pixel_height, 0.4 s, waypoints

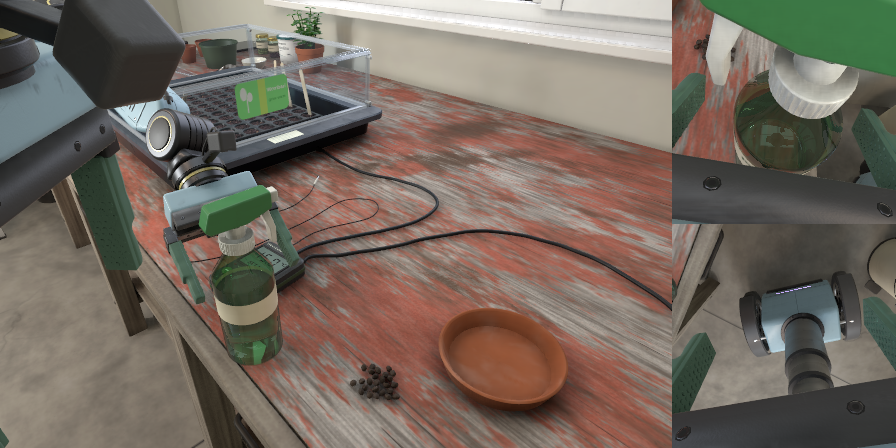R -142 158 165, 0 100 0, -9 0 -100, 110. L -116 335 425, 46 54 -71, -84 0 -54, 109. Camera 458, -2 54 84, 100 3 0

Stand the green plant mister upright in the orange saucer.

R059320301 L246289096501500500486
